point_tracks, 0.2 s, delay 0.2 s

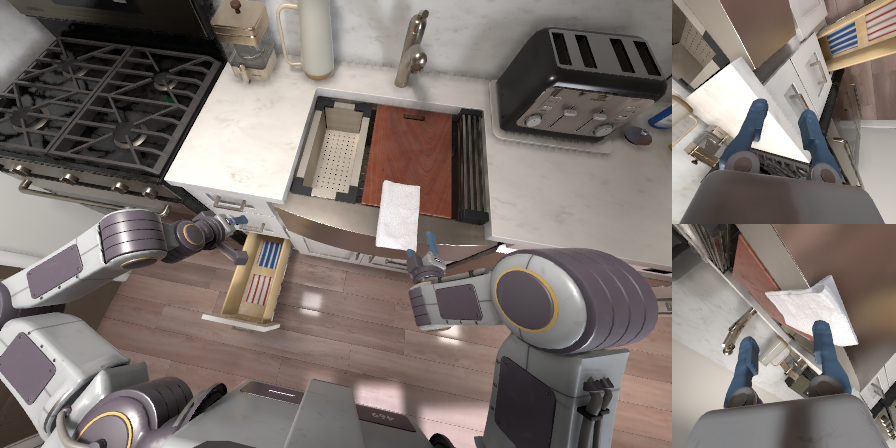R 221 56 582, 11 -64 76, -43 66 62, 61. L -255 5 564, 10 -14 98, -81 57 16, 35. Base. Camera 1515, 0 -36 -93
0: (429.7, 283.8, 0.491)
1: (430.6, 235.0, 0.557)
2: (410.1, 253.6, 0.607)
10: (200.9, 234.1, 0.446)
11: (225.5, 231.1, 0.568)
12: (241.7, 218.7, 0.559)
base: (0.000, 0.000, 0.000)

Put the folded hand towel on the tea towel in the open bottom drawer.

0: (432.0, 285.4, 0.488)
1: (431.5, 235.5, 0.553)
2: (411.8, 254.5, 0.604)
10: (200.9, 234.3, 0.446)
11: (225.5, 231.1, 0.568)
12: (241.6, 218.7, 0.559)
